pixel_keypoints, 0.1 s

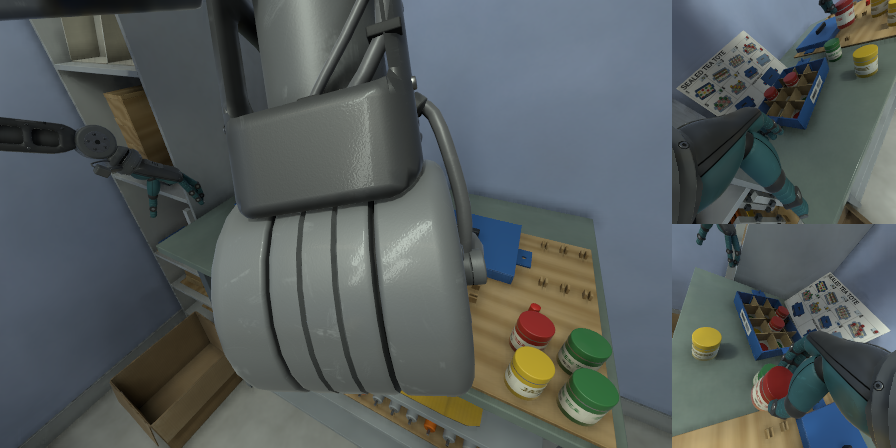R 38 -12 650, 5 81 58, -38 -53 76, 47, tips 15 15 124, 24 78 125, 7 77 125, -10 42 56. L -418 -46 807, 4 81 59, -86 33 -39, 96, tips 15 12 123, 21 -106 124, 4 -106 125, -13 -107 122. Base. Camera 532, -5 -81 -59

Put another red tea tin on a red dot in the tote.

R502402547509486553499469532t501514498i499492499m500492498r500500501 L325410500318483500364463500 B500500500
